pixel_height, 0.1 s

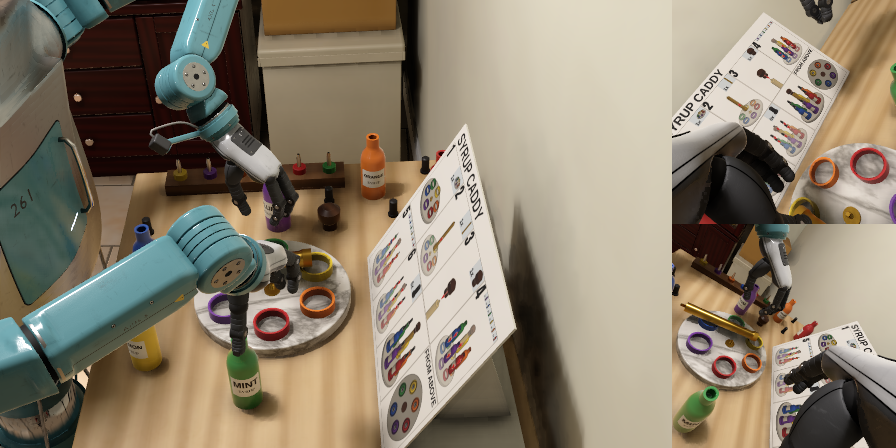R -119 794 788, 0 100 0, 42 0 91, 96, tips 15 -12 123, 21 106 124, 4 106 125. L -144 855 1061, 1 100 1, -92 1 40, 35, tips 15 -22 124, 21 -72 125, 4 -72 125. Base. Camera 1026, -2 64 77, 100 4 0

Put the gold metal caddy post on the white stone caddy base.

R261312232 L259211170500503500501t500501500i500499500m500499500 B500500500
